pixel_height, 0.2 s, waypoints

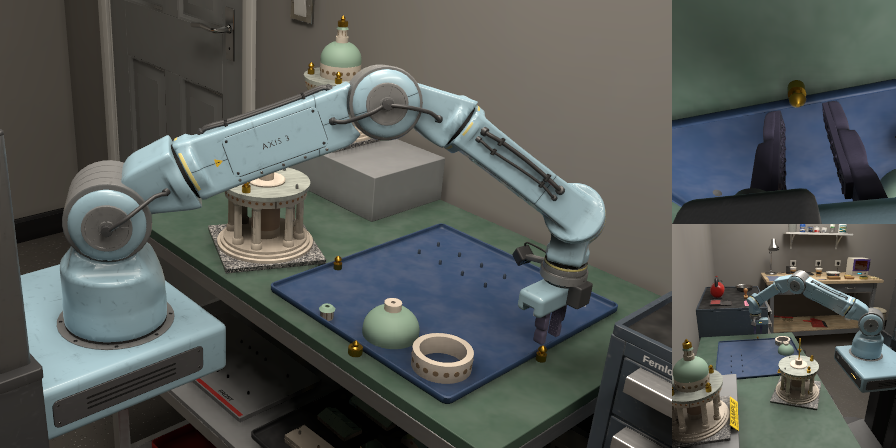R 369 673 1122, -1 100 1, -76 0 -66, 26. Camera 729, 2 42 91, 100 -5 0

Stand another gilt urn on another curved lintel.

R551330051500500500500
